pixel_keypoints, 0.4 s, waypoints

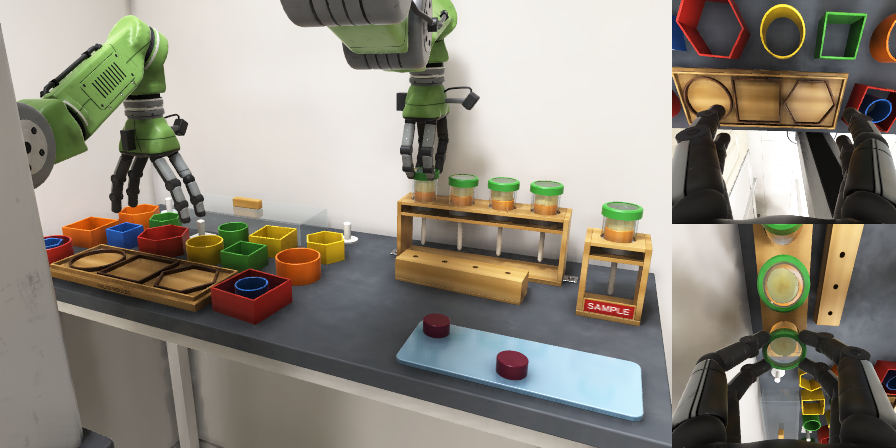R 161 -100 980, 4 94 33, -44 31 -84, 30, tips 19 -22 145, 18 24 146, -18 24 146, -18 -23 146. L -298 -28 903, 2 95 31, 90 12 -43, 126, tips 18 74 147, 18 -74 147, -18 -74 147, -18 74 147. Base. Camera 387, -2 -95 -31

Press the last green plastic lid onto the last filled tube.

R588328504590425496583431508t499523491i501467485m501467485r501533486 L313366501 B500500500
